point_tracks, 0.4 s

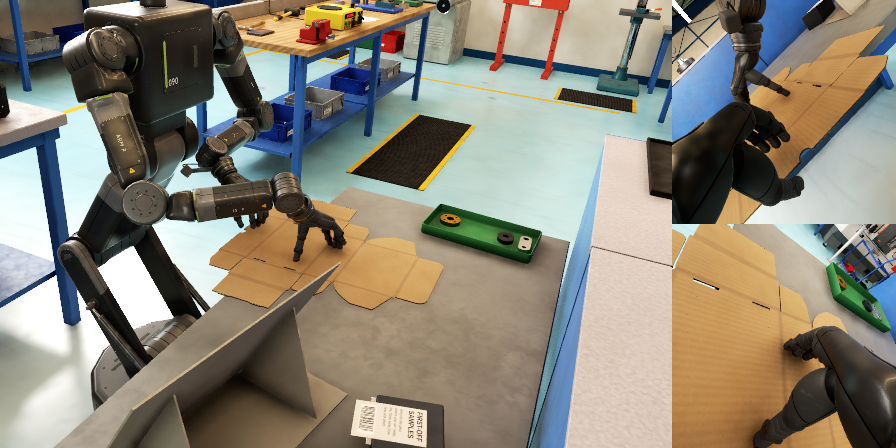R -52 64 1526, -4 88 48, 73 -30 62, 96, tips 15 -15 122, 21 105 125, 4 104 125, -13 107 122, -28 104 102. L -236 -3 1615, 22 95 20, -69 0 72, 45, tips 15 -17 125, 21 -77 126, 4 -77 125, -12 -78 122, -28 -80 109. Base. Camera 776, 8 -88 -46
0: (315.4, 205.8, 1.469)
1: (296.7, 256.2, 1.490)
2: (331.1, 241.0, 1.562)
3: (0.015, -0.015, 0.122)
4: (0.021, 0.105, 0.125)
5: (0.004, 0.104, 0.125)
6: (-0.013, 0.107, 0.122)
7: (-0.028, 0.104, 0.102)
10: (235.0, 178.3, 1.590)
11: (239.2, 222.1, 1.639)
12: (253.6, 222.0, 1.591)
13: (0.015, -0.017, 0.125)
14: (0.021, -0.077, 0.126)
15: (0.004, -0.077, 0.125)
16: (-0.012, -0.078, 0.122)
17: (-0.028, -0.080, 0.109)
base: (0.000, 0.000, 0.000)

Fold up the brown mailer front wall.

0: (314.4, 210.7, 1.474)
1: (294.7, 260.6, 1.494)
2: (329.2, 246.0, 1.567)
3: (0.016, -0.010, 0.124)
4: (0.022, 0.106, 0.124)
5: (0.004, 0.108, 0.125)
10: (233.4, 181.8, 1.599)
11: (238.5, 225.8, 1.643)
12: (252.4, 224.9, 1.595)
13: (0.015, -0.016, 0.125)
14: (0.021, -0.078, 0.126)
16: (-0.012, -0.077, 0.122)
17: (-0.027, -0.080, 0.109)
